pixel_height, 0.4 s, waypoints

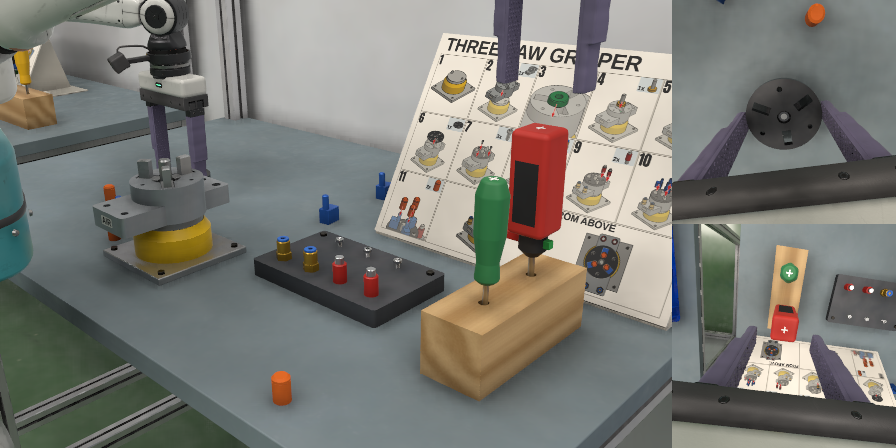R 193 135 712, 0 100 0, -70 0 71, 70. L -271 380 1212, 0 100 0, -70 0 71, 96. Base. Camera 414, -1 37 93, 100 3 0

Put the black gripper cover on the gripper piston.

R544073278500500500500 L180166044500500500490 B500500500
